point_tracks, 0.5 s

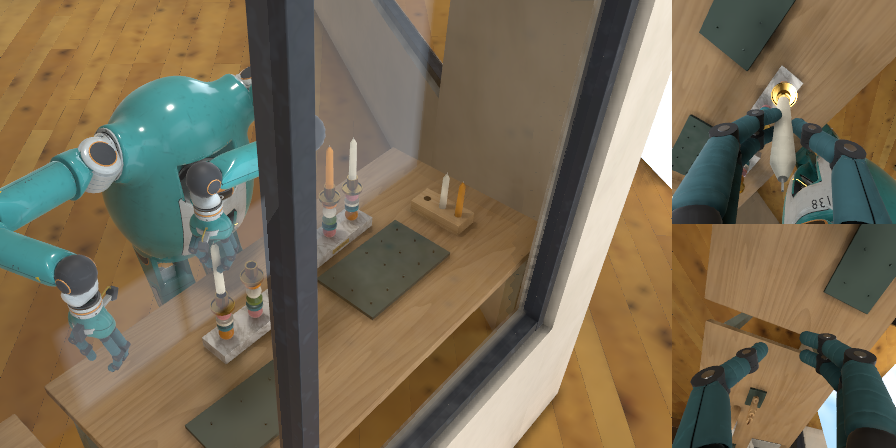R -461 265 1454, -1 75 67, 95 21 -22, 35, tips 0 -27 146, 12 25 146, -12 25 147. L -264 86 1619, -1 74 67, -99 -9 10, 9, tips 0 15 145, 12 -11 146, -12 -11 146. Base. Camera 1432, 1 -75 -67
0: (89.0, 316.5, 1.374)
1: (89.9, 353.2, 1.460)
2: (114.2, 360.1, 1.448)
3: (0.000, -0.027, 0.146)
4: (0.012, 0.025, 0.146)
5: (-0.012, 0.025, 0.147)
10: (209.4, 221.3, 1.539)
11: (208.9, 261.2, 1.620)
12: (221.8, 262.5, 1.617)
13: (0.000, 0.015, 0.145)
14: (0.012, -0.011, 0.146)
15: (-0.012, -0.011, 0.146)
base: (0.000, 0.000, 0.000)

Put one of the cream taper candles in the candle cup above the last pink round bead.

0: (89.0, 316.5, 1.374)
1: (89.8, 353.1, 1.460)
2: (114.3, 360.1, 1.448)
4: (0.012, 0.026, 0.146)
5: (-0.012, 0.026, 0.147)
10: (209.5, 224.0, 1.545)
11: (211.0, 263.9, 1.626)
12: (219.8, 264.8, 1.624)
13: (0.000, 0.006, 0.141)
14: (0.012, -0.005, 0.144)
15: (-0.012, -0.003, 0.143)
